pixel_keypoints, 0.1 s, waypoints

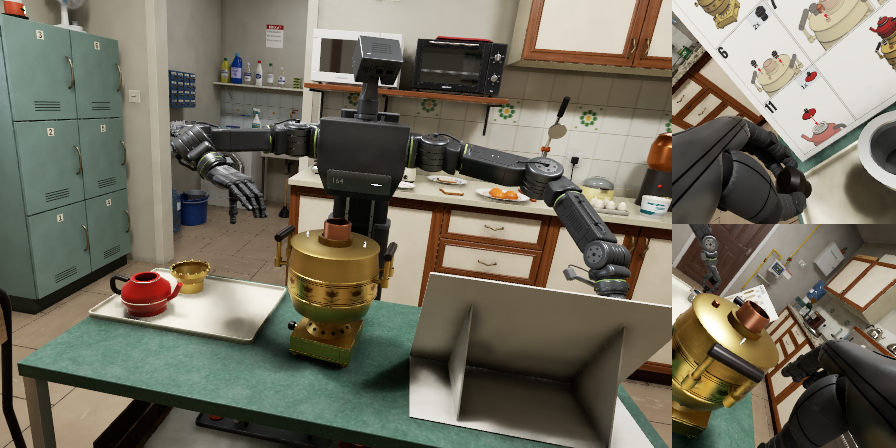R -184 -17 871, 23 97 7, 80 -15 -58, 81, tips 12 -8 104, 18 83 106, 3 87 105, -11 87 103, -24 87 86. L 584 269 900, -8 96 28, 2 -28 96, 19, tips 13 -24 104, 21 -56 105, 5 -57 105, -8 -34 49, -18 -33 44. Base. Camera 532, 8 -95 -29

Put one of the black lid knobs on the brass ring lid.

R397403500397491498427480503t500500500i500504499m500500501r500499500l501500501 L783578471763651465770660480t501485495i498508497m500507497r499498499l500499499 B501500500
